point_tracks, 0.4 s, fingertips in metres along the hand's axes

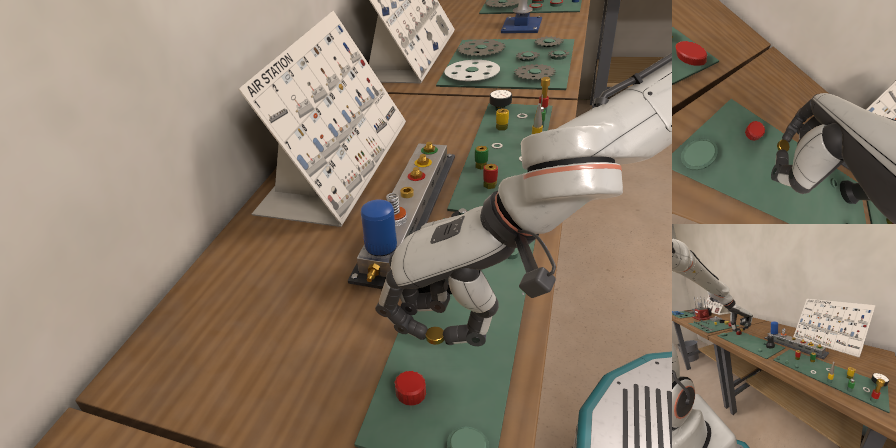R 129 148 722, 13 80 58, -92 -12 37, 8, tips 24 45 154, 25 85 157, 9 64 89, -14 61 80, -31 59 72. Base. Camera 598, -13 -80 -58
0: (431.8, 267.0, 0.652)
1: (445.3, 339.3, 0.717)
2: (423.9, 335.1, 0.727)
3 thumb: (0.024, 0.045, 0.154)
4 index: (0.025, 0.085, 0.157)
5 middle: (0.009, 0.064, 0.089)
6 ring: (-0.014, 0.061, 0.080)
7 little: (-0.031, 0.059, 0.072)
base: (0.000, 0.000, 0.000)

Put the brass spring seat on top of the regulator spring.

0: (419.8, 205.4, 0.665)
1: (431.2, 281.5, 0.731)
2: (416.3, 279.1, 0.738)
3 thumb: (0.025, 0.051, 0.152)
4 index: (0.026, 0.078, 0.153)
6 ring: (-0.014, 0.061, 0.079)
